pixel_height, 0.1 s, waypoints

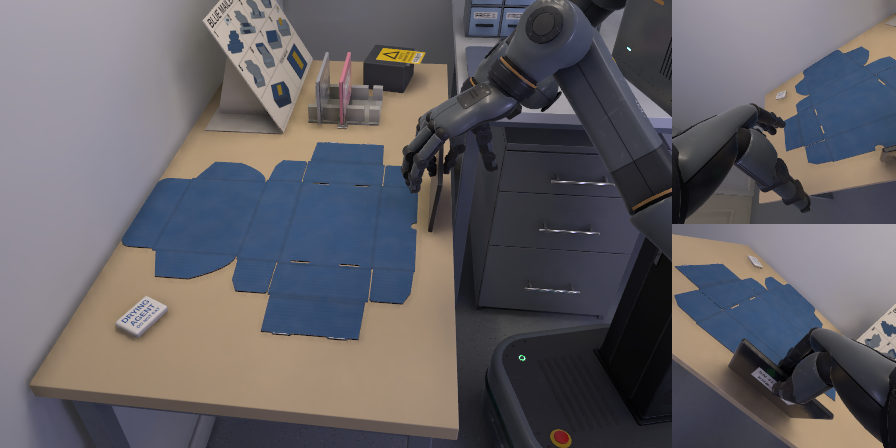R 170 605 911, 0 100 -1, -100 0 4, 6, tips 17 31 124, 24 55 126, 6 53 125, -13 52 121. L 150 467 699, 0 100 0, 99 0 14, 96, tips 17 13 122, 29 -106 123, 6 -107 125, -18 -107 121. Base. Camera 699, -2 63 78, 100 3 0

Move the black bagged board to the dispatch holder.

R436163099500500500494t502510497i500495497m500499498r500498500 L450167231
